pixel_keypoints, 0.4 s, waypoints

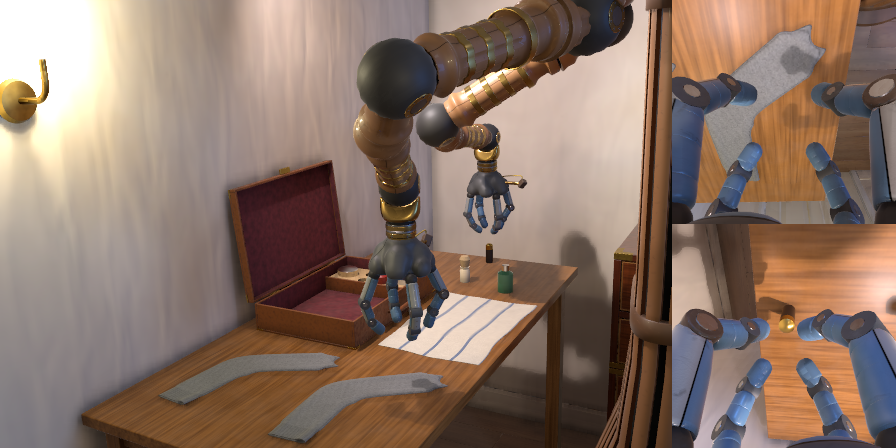R 478 6 2257, 10 95 31, -97 16 -19, 47, tips 0 -33 179, 33 -1 178, 0 33 178, -33 0 178. L 137 198 1451, 5 97 24, 98 -10 19, 80, tips 0 50 179, 49 0 179, 0 -49 179, -49 0 179. Base. Camera 1484, -5 -97 -25

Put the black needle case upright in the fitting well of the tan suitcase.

R651475506663527507640533506t500500500i500500500m500499500r501500500 L565561500589641499544650500t500500500i500500500m500500500r500500500 B500500500
